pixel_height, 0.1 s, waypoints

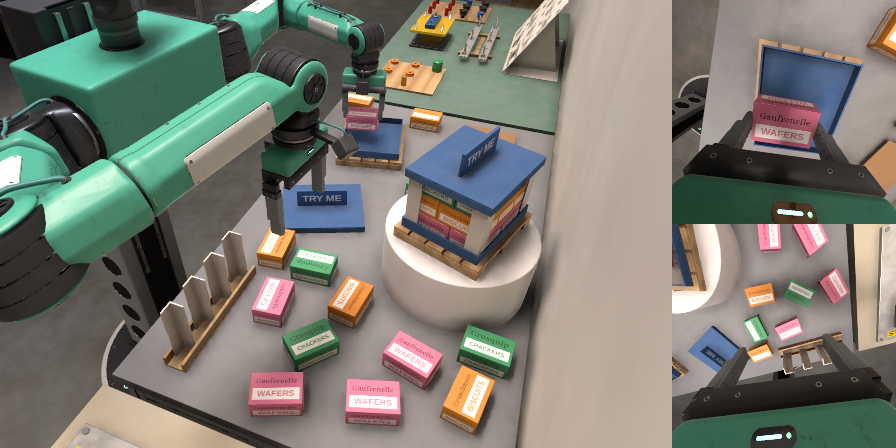R -57 492 608, 0 100 0, -48 0 -88, 110. L 75 669 1227, 0 100 0, 99 0 -16, 84. Base. Camera 778, 0 66 75, 100 0 0

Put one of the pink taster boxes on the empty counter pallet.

R298204287500500500500 L362123076500500501492
